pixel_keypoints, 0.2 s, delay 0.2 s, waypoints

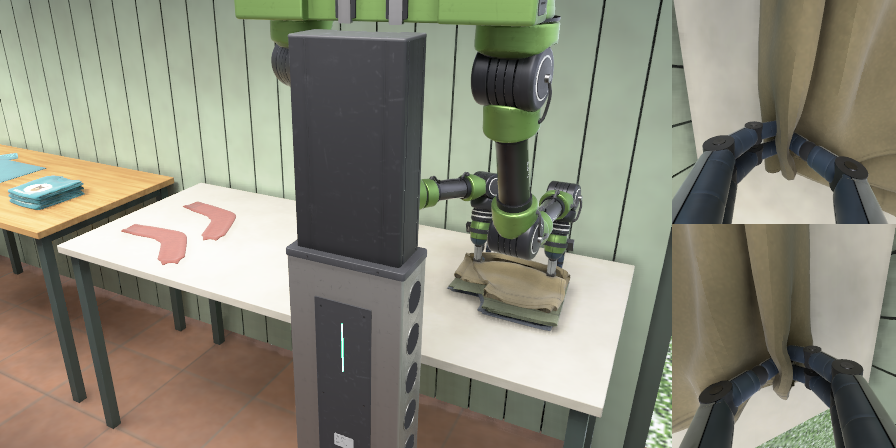R 616 132 1685, 20 71 68, 43 -69 59, 2, tips 0 -10 142, 12 9 144, -12 9 144. L 437 97 1777, 21 71 68, -43 69 -59, 3, tips 0 9 142, 12 -11 145, -12 -10 145. Base. Camera 856, -2 -92 -39

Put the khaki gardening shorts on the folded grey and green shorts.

R718522501715568503716563500t500518490i500485494m500486493 L643503500644547502646542499t500482491i500516493m500515493 B500500500
